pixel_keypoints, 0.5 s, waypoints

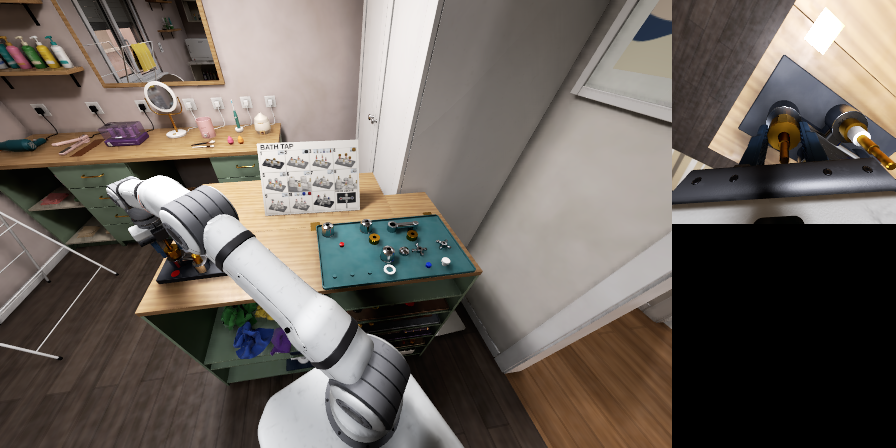R -539 83 748, 0 74 68, 66 -51 55, 39. Base. Head -31 43. Camera 657, 0 -74 -68

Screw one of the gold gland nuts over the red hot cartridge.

R316496500330534528342539472 B500500500 E501500
